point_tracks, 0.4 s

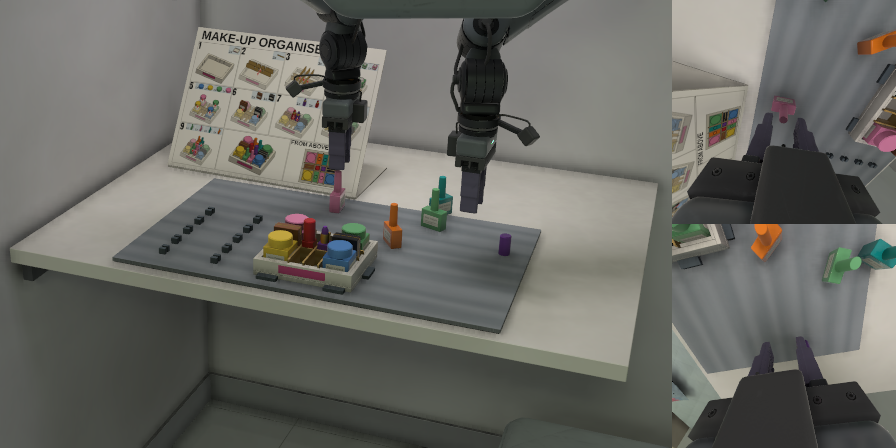R 228 -39 1734, -3 91 40, 33 -37 87, 34. L 7 -120 1914, -3 92 40, -24 38 -90, 32. Base. Camera 767, 3 -92 -40
0: (476.8, 131.7, 1.686)
1: (467.4, 205.3, 1.711)
2: (474.3, 194.0, 1.758)
10: (340.5, 95.6, 1.867)
11: (335.4, 162.7, 1.891)
12: (341.9, 153.7, 1.938)
base: (0.000, 0.000, 0.000)

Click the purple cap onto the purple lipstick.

0: (513.1, 141.8, 1.705)
1: (503.2, 214.5, 1.730)
2: (509.2, 203.0, 1.776)
10: (340.7, 95.7, 1.867)
11: (335.4, 162.8, 1.891)
12: (342.0, 153.7, 1.938)
